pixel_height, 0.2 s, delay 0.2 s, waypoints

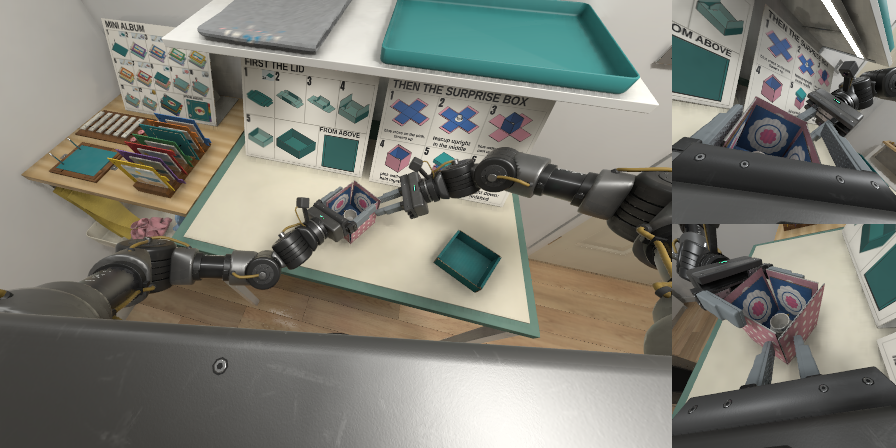R 119 554 394, -83 56 2, 3 0 100, 28. L 48 526 394, 72 0 69, 66 -28 -70, 110. Base. Head 3 59. Camera 635, 0 85 52, 100 0 0

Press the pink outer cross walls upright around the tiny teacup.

R381205080500501499499 L356205083519501524500 B500500500 E499500
